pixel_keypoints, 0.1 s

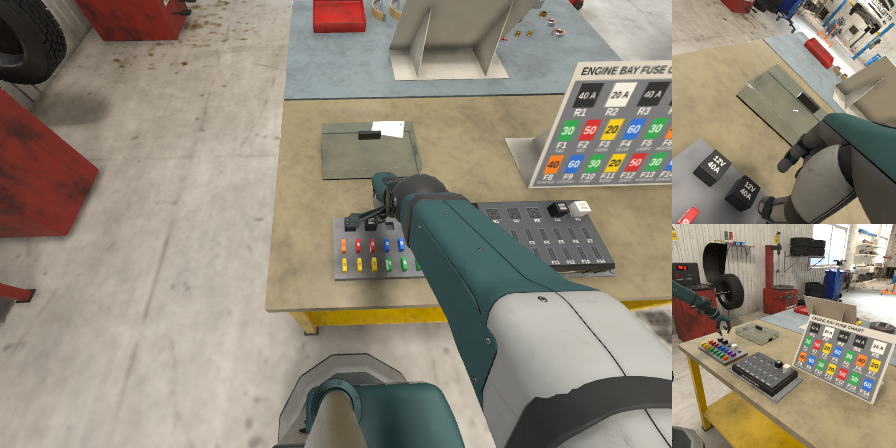R 94 -33 598, 0 47 88, -3 -88 47, 19, tips 15 23 124, 15 71 125, 6 44 74. Base. Head 88 62. Camera 613, 0 -47 -88

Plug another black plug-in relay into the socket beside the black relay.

R550427500542486503540468497t500500500i500499500m500500500 B494500500
